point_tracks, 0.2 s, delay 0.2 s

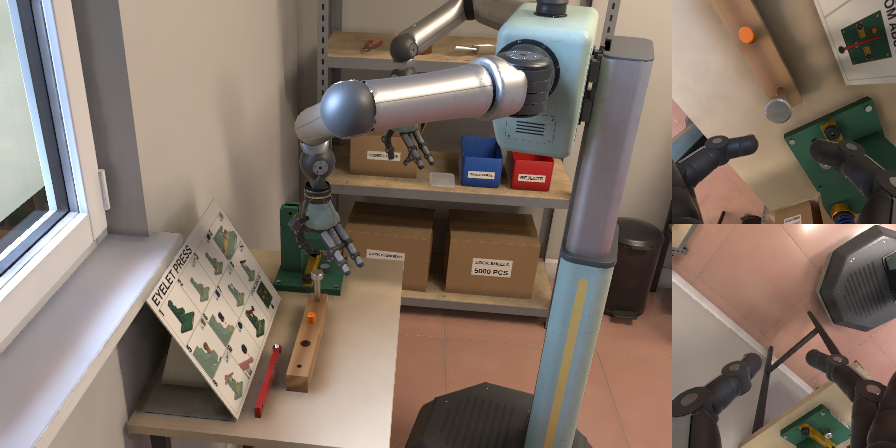R 182 -193 1963, -1 88 47, 68 35 -65, 39, tips 0 -29 145, 23 102 129, 0 27 147, -23 102 129. L -40 76 1557, 0 90 44, -76 -29 58, 40, tips 0 30 129, 23 -103 129, 0 -28 131, -23 -103 129. Base. Camera 944, 1 -88 -47
0: (400.2, 116.5, 1.907)
1: (390.5, 153.4, 1.982)
2: (405.5, 159.2, 1.944)
3: (0.000, -0.029, 0.145)
4: (0.023, 0.102, 0.129)
5: (0.000, 0.027, 0.147)
6: (-0.023, 0.102, 0.129)
10: (317.0, 208.7, 1.504)
11: (307.8, 252.0, 1.575)
12: (327.5, 260.3, 1.539)
13: (0.000, 0.030, 0.129)
14: (0.023, -0.103, 0.129)
15: (0.000, -0.028, 0.131)
16: (-0.023, -0.103, 0.129)
base: (0.000, 0.000, 0.000)

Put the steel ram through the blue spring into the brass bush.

0: (400.2, 116.5, 1.907)
1: (390.5, 153.4, 1.982)
2: (405.4, 159.2, 1.944)
5: (0.000, 0.028, 0.146)
6: (-0.023, 0.103, 0.129)
10: (315.8, 217.4, 1.494)
11: (306.4, 260.6, 1.564)
12: (327.1, 268.7, 1.531)
13: (0.000, 0.029, 0.129)
15: (0.000, -0.029, 0.131)
base: (0.000, 0.000, 0.001)
